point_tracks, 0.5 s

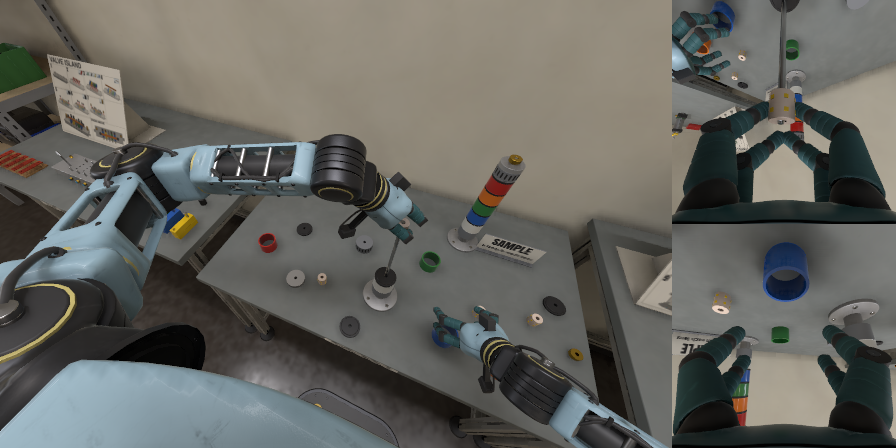R 285 221 588, -1 -7 100, -100 1 -1, 80, tips 18 -48 131, 19 48 131, -19 48 131, -19 -48 131. L 140 -11 486, 62 26 74, -40 -70 58, 18, tips 18 15 131, 19 -19 131, -19 -6 130, -19 5 130. Base. Camera 708, 0 -63 -78
0: (489.5, 346.5, 0.468)
1: (478.8, 317.4, 0.588)
2: (436.1, 318.1, 0.587)
3: (0.018, -0.048, 0.131)
4: (0.019, 0.048, 0.131)
5: (-0.019, 0.048, 0.131)
6: (-0.019, -0.048, 0.131)
10: (376.9, 196.2, 0.397)
11: (402.2, 210.7, 0.497)
12: (413.6, 224.5, 0.474)
13: (0.018, 0.015, 0.131)
14: (0.019, -0.019, 0.131)
15: (-0.019, -0.006, 0.130)
16: (-0.019, 0.005, 0.130)
base: (0.000, 0.000, 0.000)

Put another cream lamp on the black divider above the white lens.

0: (489.2, 346.3, 0.468)
1: (478.7, 317.3, 0.588)
2: (435.9, 318.0, 0.588)
5: (-0.019, 0.047, 0.131)
6: (-0.019, -0.047, 0.131)
10: (375.2, 205.8, 0.413)
11: (402.1, 220.6, 0.509)
12: (408.7, 228.9, 0.495)
13: (0.018, 0.005, 0.127)
14: (0.019, 0.001, 0.123)
15: (-0.019, 0.011, 0.121)
16: (-0.019, -0.011, 0.121)
